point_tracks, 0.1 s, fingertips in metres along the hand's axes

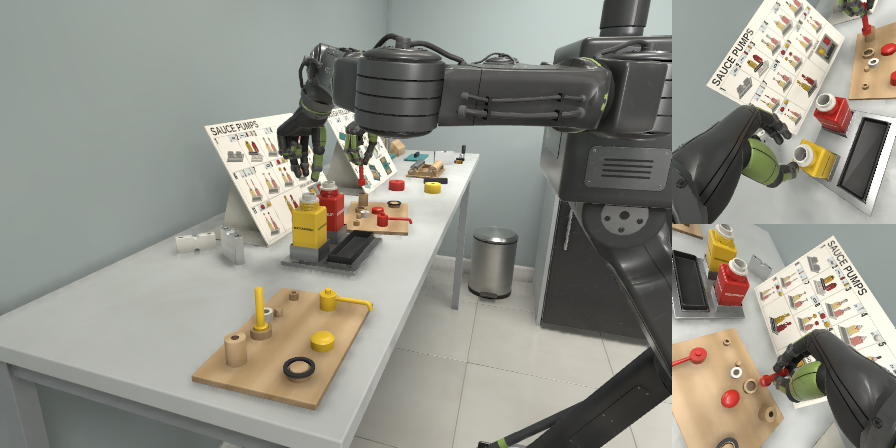R 70 -171 1239, 0 95 31, -92 12 -37, 3, tips 15 38 124, 23 55 125, 6 58 125, -10 42 56, -22 42 51. L -55 -102 911, 0 95 31, 54 26 -80, 35, tips 15 -22 124, 24 -72 126, 6 -72 126, -10 -40 66, -21 -39 59. Base. Camera 372, 0 -95 -31
0: (361.8, 113.9, 1.202)
1: (364.7, 159.3, 1.243)
2: (357.1, 159.8, 1.234)
3 thumb: (0.015, 0.038, 0.124)
4 index: (0.023, 0.055, 0.125)
5 middle: (0.006, 0.058, 0.125)
6 ring: (-0.010, 0.042, 0.056)
7 little: (-0.022, 0.042, 0.051)
10: (306.2, 108.9, 0.874)
11: (314.2, 173.7, 0.889)
12: (300.4, 169.0, 0.933)
13 thumb: (0.015, -0.022, 0.124)
14 index: (0.024, -0.072, 0.126)
15 middle: (0.006, -0.072, 0.126)
16 ring: (-0.010, -0.040, 0.066)
17 little: (-0.021, -0.039, 0.059)
base: (0.000, 0.000, 0.000)

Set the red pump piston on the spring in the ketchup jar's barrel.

0: (361.5, 113.1, 1.200)
1: (364.1, 158.6, 1.240)
2: (357.4, 159.1, 1.233)
3 thumb: (0.016, 0.046, 0.121)
4 index: (0.022, 0.051, 0.124)
5 middle: (0.006, 0.053, 0.123)
7 little: (-0.021, 0.042, 0.051)
10: (305.8, 109.1, 0.871)
11: (313.8, 174.1, 0.886)
12: (300.1, 169.3, 0.929)
14 index: (0.024, -0.073, 0.126)
